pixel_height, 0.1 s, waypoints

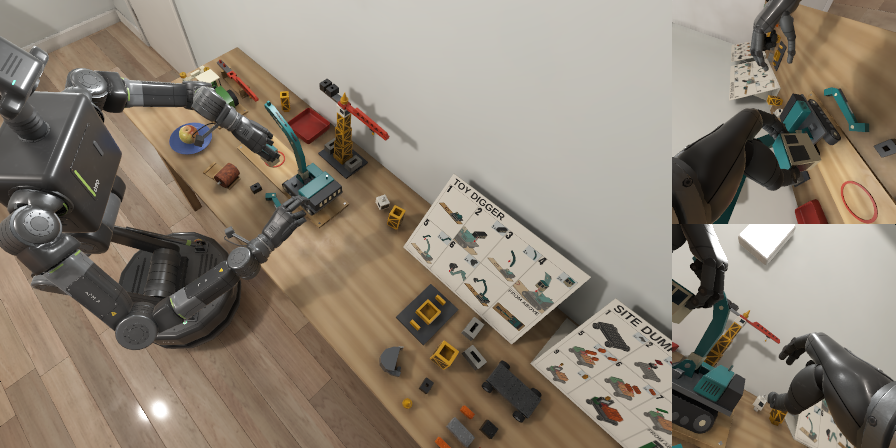R -102 958 587, 59 50 63, 35 -86 36, 54, tips 15 12 124, 24 82 126, 6 81 126, -10 40 66, -21 39 59. L -212 936 792, 35 87 36, -71 -1 70, 49, tips 15 -14 124, 23 -77 125, 6 -77 125, -10 -43 56, -22 -42 51. Base. Camera 1138, 0 87 49, 100 0 0

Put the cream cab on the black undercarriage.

R299209180501499501500t500500500i500500500r500500500l501500499 L279159182499498499486t500478496i499511498m499512497r500499500l500500500 B500501500
